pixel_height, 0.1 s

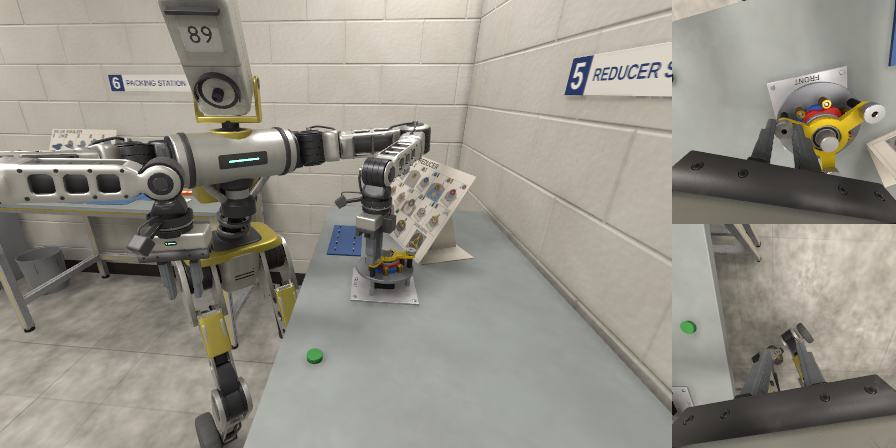R -273 337 501, 0 100 0, -99 0 -16, 34. L 93 370 695, 0 100 0, 52 0 86, 24. Base. Camera 485, 0 38 93, 100 -1 0

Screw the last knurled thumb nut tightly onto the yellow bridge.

R184290147 L373256115500560501486 B500500500
